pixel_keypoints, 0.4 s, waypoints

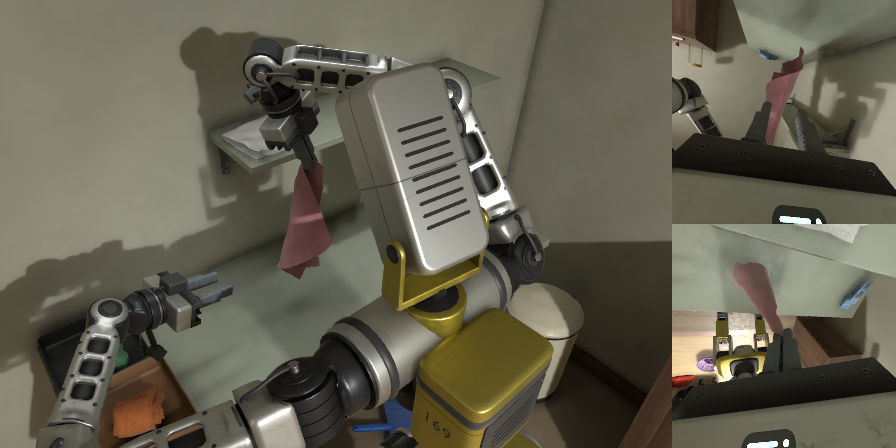R -49 -115 1006, 31 68 67, 45 -72 52, 2. L -214 111 997, 67 -21 71, -72 -42 56, 35. Base. Camera 917, 0 -80 -60

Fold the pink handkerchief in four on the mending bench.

R449326500471409501475401499
